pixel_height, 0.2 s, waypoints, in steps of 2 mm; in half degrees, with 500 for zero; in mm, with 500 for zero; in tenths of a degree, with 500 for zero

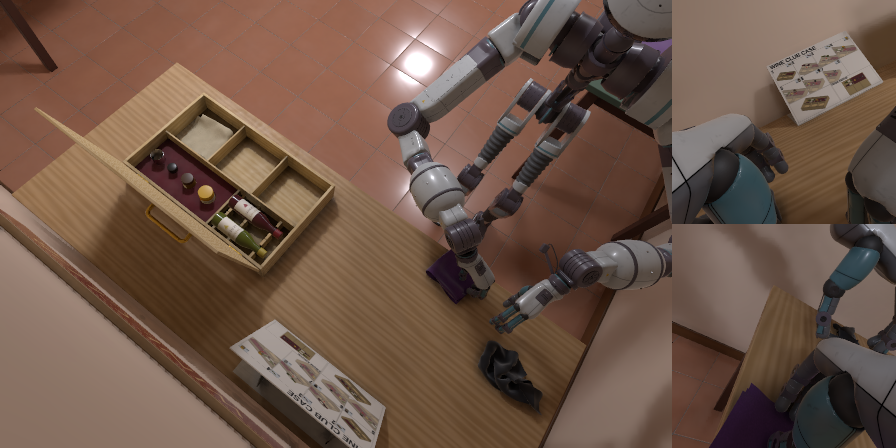R 546 1356 398, -1 100 0, 65 1 -76, 24, tips 21 35 153, 30 80 155, 6 80 154. L 604 1268 279, -34 93 -11, 63 31 71, 70, tips 21 -13 153, 30 -103 155, 5 -103 155. Base. Camera 2197, 7 91 40, 100 -8 0

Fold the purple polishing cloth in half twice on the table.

R468282420500500500499t500500500i500500500m500500500 L502312464500500500501t500500500i500500500m500500500 B500500500
